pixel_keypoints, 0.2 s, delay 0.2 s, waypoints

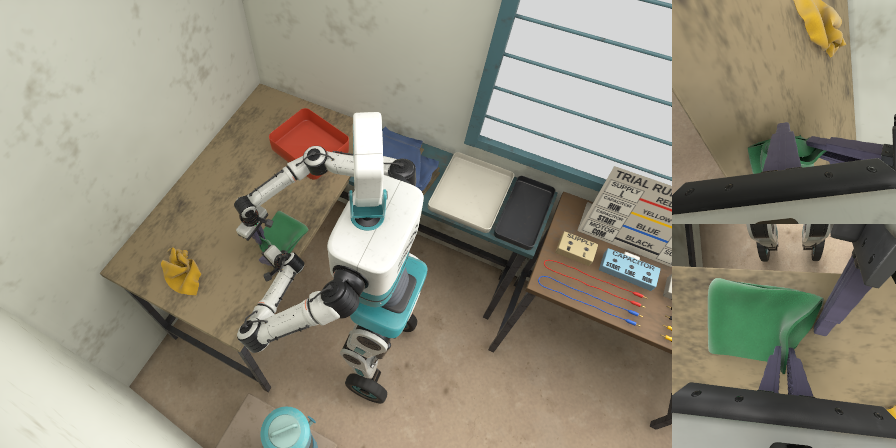R -300 61 2009, 8 47 88, -54 76 -36, 11. L -285 140 1983, -53 1 85, -58 -73 -36, 0. Base. Camera 2596, -4 -52 -85

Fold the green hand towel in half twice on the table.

R417500500425519499423524502 L440541504 B500500500
